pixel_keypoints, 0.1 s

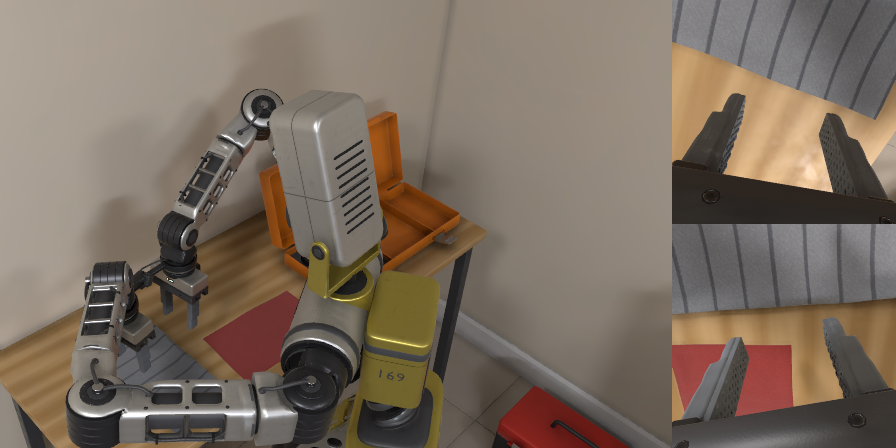R -316 184 1519, -10 82 57, -82 -39 41, 56. L -387 253 1425, -1 76 65, 82 38 -43, 56. Base. Camera 1208, 6 -79 -61

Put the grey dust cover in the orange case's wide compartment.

R343571494356655493331627496 L285630504309708503283678506 B500500500
